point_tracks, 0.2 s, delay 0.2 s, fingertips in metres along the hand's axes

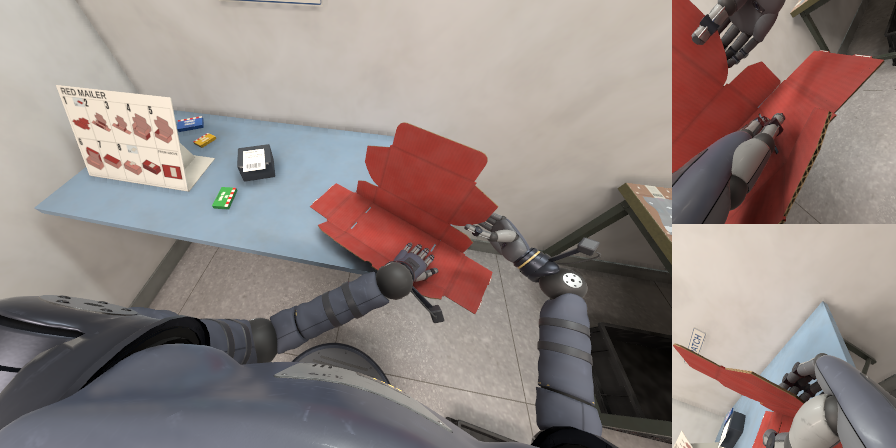R 342 -11 572, -93 -32 16, 34 -67 66, 44, tips 15 17 124, 21 76 126, 4 77 125, -13 78 121, -27 79 109. L 204 158 651, 0 50 87, -73 60 -34, 30, tips 55 -104 74, 27 -143 96, 4 -153 102, -18 -145 97, -40 -123 85. Base. Camera 1406, 0 -58 -82
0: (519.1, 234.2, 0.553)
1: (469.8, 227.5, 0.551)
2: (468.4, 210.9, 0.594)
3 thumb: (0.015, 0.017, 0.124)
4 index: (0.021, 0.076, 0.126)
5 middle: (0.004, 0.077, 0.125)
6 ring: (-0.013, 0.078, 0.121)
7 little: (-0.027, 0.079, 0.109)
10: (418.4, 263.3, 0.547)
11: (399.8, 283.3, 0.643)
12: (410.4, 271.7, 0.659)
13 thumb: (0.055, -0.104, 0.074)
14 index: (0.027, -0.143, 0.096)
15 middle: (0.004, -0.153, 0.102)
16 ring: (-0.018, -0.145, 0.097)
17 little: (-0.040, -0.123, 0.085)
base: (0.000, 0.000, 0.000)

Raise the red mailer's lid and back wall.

0: (517.6, 240.8, 0.541)
1: (466.3, 234.9, 0.543)
2: (466.0, 216.6, 0.582)
3 thumb: (0.015, 0.017, 0.125)
4 index: (0.021, 0.076, 0.125)
5 middle: (0.004, 0.076, 0.125)
6 ring: (-0.013, 0.077, 0.122)
7 little: (-0.027, 0.079, 0.110)
10: (417.9, 263.9, 0.559)
11: (399.5, 283.6, 0.652)
12: (406.8, 275.8, 0.666)
14 index: (0.027, -0.144, 0.096)
15 middle: (0.009, -0.134, 0.119)
16 ring: (-0.018, -0.144, 0.097)
